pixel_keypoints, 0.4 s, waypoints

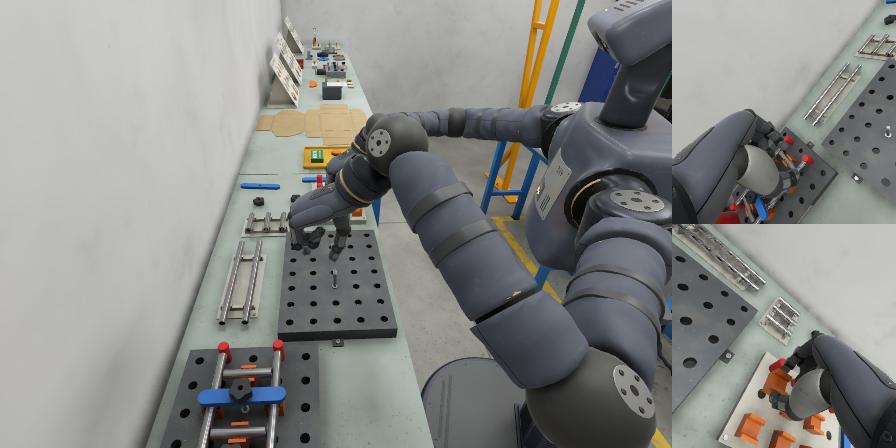R 10 -89 1089, -2 82 57, -100 3 -8, 13, tips 15 27 124, 15 67 125, 6 43 67, -10 40 59, -21 40 54. L -26 42 587, -1 82 57, 95 18 -24, 17, tips 15 -25 125, 15 -69 125, 7 -43 75, -10 -40 66, -22 -39 60. Base. Camera 1504, 1 -82 -57

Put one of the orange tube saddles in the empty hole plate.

R503394427506453433499456430t501514497i502486496m500500497r500501497l500501497 L482439500493541501473535499t500500500i500500500m500500500r500500501l500500500
